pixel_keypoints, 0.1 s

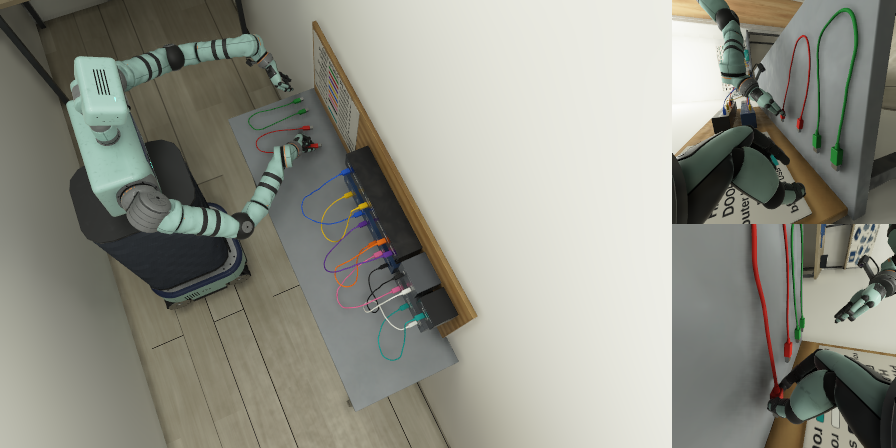R -90 -295 1923, 68 13 72, -19 -92 34, 2, tips 12 30 104, 13 51 105, 6 37 54. L -175 -531 1931, 67 11 73, -23 -91 34, 17, tips 13 -19 104, 13 -59 105, 6 -37 62. Base. Camera 2576, 2 -35 -94

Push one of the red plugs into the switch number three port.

R454380494478395495477391493t502517494i503482493m500501499 L429276500452285500454297500t500500500i500500500m500500500 B500500500
